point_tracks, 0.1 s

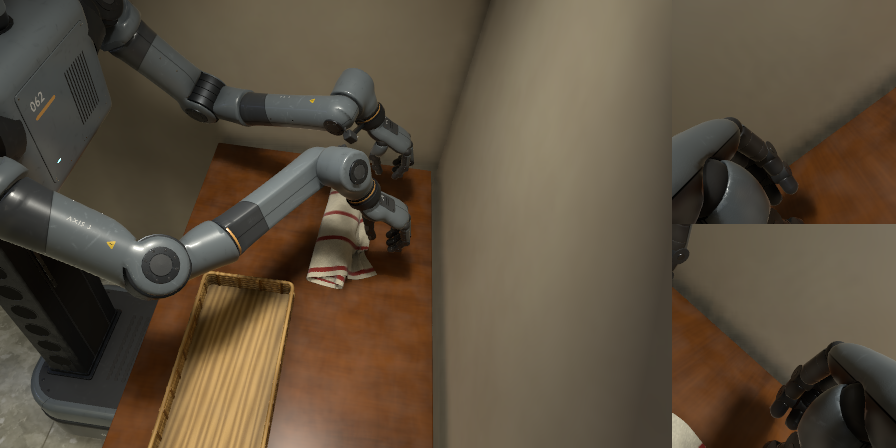R 94 23 1076, -13 63 77, 99 9 9, 20, tips 17 28 123, 25 65 125, 6 65 125, -14 65 121. L 117 -122 1188, -10 61 79, -99 -11 -3, 21, tips 16 -28 123, 25 -65 125, 6 -65 124, -14 -65 121. Base. Camera 943, 8 -63 -77
0: (393.3, 195.1, 0.984)
1: (371.2, 233.4, 1.074)
2: (390.4, 235.1, 1.078)
3: (0.017, 0.028, 0.123)
4: (0.025, 0.065, 0.125)
5: (0.006, 0.065, 0.125)
6: (-0.014, 0.065, 0.121)
10: (396.8, 129.7, 1.093)
11: (378.0, 168.3, 1.187)
12: (395.7, 170.4, 1.188)
13: (0.016, -0.028, 0.123)
14: (0.025, -0.065, 0.125)
15: (0.006, -0.065, 0.124)
16: (-0.014, -0.065, 0.121)
base: (0.000, 0.000, 0.000)

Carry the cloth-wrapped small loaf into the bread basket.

0: (391.2, 190.7, 0.974)
1: (369.6, 229.7, 1.065)
2: (389.0, 231.5, 1.068)
10: (396.0, 124.9, 1.081)
11: (377.6, 164.1, 1.176)
12: (395.7, 166.0, 1.177)
13: (0.017, -0.028, 0.123)
